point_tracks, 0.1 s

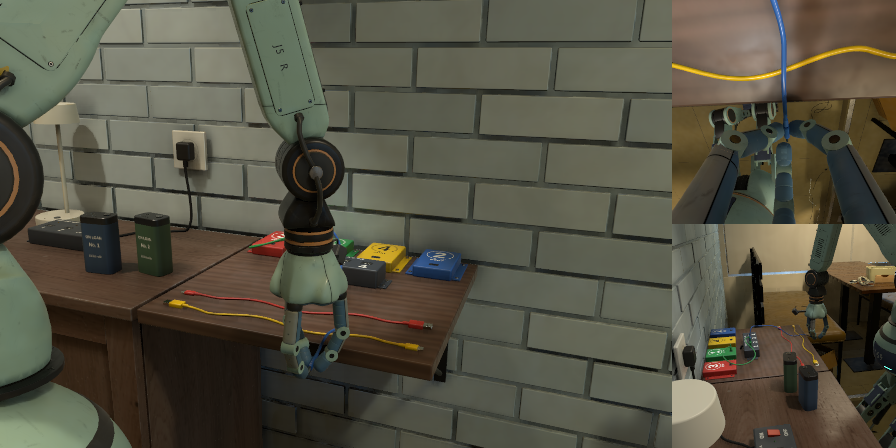R -35 174 745, -1 96 27, 59 22 -77, 12, tips 0 -8 146, 11 7 148, -18 10 147. Base. Camera 1159, 1 -97 -26
0: (307.9, 270.3, 0.713)
1: (301.3, 353.5, 0.757)
2: (315.0, 363.4, 0.733)
3: (0.000, -0.008, 0.146)
4: (0.011, 0.007, 0.148)
5: (-0.018, 0.010, 0.147)
base: (0.000, 0.000, 0.000)

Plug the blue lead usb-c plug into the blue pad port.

0: (307.2, 271.6, 0.709)
1: (302.6, 357.1, 0.748)
2: (312.0, 363.2, 0.733)
3: (0.000, -0.005, 0.147)
4: (0.008, 0.002, 0.146)
